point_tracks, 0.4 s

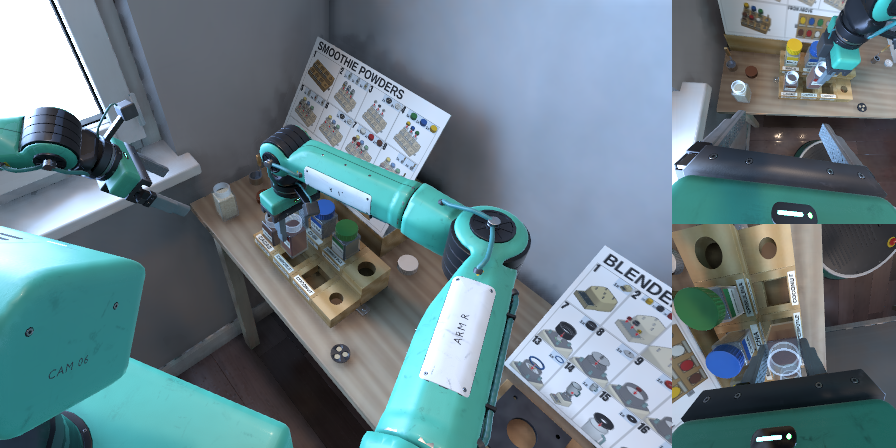R -90 10 905, -2 66 75, -77 47 -44, 45. L -305 -64 791, 51 28 81, 53 64 -55, 110. Base. Camera 1624, 2 -66 -75
0: (288.9, 186.2, 0.815)
1: (304.7, 220.3, 0.919)
2: (279.6, 235.0, 0.891)
10: (108.5, 162.4, 0.693)
11: (181.4, 210.1, 0.755)
12: (158.8, 168.0, 0.827)
base: (0.000, 0.000, 0.000)

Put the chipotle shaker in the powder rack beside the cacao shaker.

0: (289.7, 193.9, 0.833)
1: (304.0, 227.0, 0.936)
2: (281.9, 240.2, 0.911)
